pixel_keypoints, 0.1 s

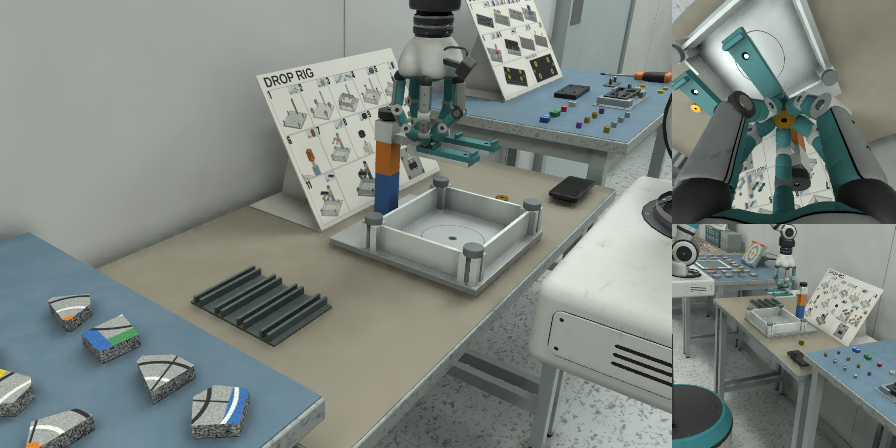R 145 -146 944, 1 91 42, -83 -23 50, 20, tips 0 -17 146, 16 -6 147, 10 15 146, -12 15 147, -17 -5 146. Base. Camera 471, 0 -91 -42

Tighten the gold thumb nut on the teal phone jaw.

R595247500595365500584359499t500509496i487506492m493490494r508488493l512503494 B500500500
